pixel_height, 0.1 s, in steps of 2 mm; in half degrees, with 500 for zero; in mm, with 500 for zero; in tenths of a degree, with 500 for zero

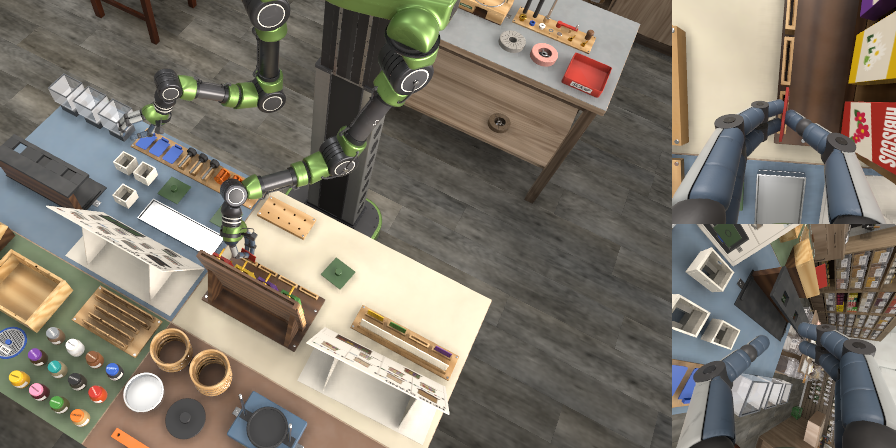R -553 1545 1174, -80 50 -32, -47 -86 -18, 32, tips 0 -25 145, 12 23 146, -12 24 147. L -157 1717 845, 31 94 -15, -48 2 -88, 0, tips 0 8 145, 12 -7 147, -12 -7 147. Base. Camera 2602, 7 87 49, 100 -8 0

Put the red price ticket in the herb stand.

R128132529500500500501t500500500i500500500m500500500 L246251437503497496500t500490496i500511495m500511495 B500500500
